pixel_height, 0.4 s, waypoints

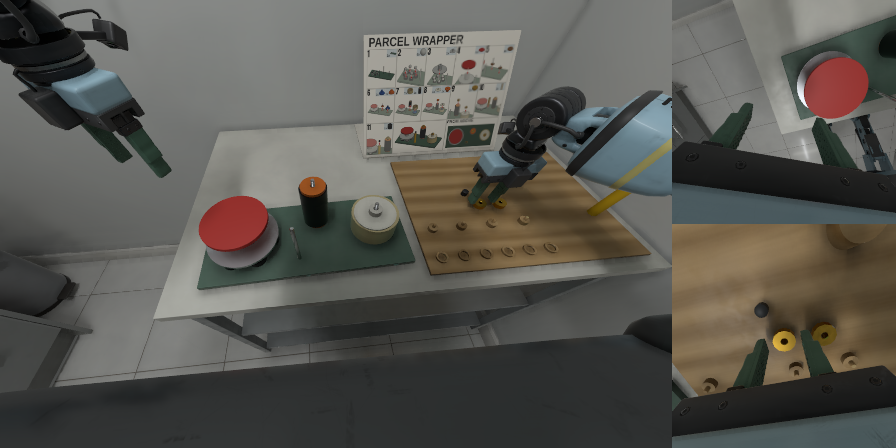R 361 408 372, 0 100 0, 100 0 10, 42. L -303 224 282, 0 100 0, 92 0 -40, 76. Base. Head -5 54. Camera 447, 0 81 58, 100 0 0

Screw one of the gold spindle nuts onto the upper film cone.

R480198030500500500500 L139159223 B500500500
